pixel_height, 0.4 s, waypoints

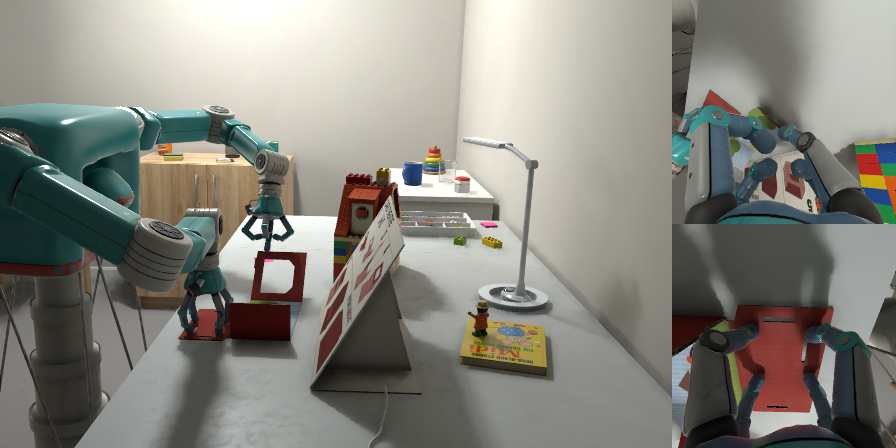R -261 523 1259, 0 100 1, -69 0 72, 72, tips 0 -43 123, 39 0 122, 0 42 123, -43 0 123. L -164 435 1545, -2 91 -41, 4 41 91, 6, tips 0 0 123, 19 0 91, 0 -19 91, -19 0 91. Base. Camera 538, 0 23 97, 100 -2 0

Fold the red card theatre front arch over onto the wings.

R206326007499500500501t500500500i499500501m500500501r504500500 L266245108505501500497t500498499i500500500m500500500r500500500 B500500500
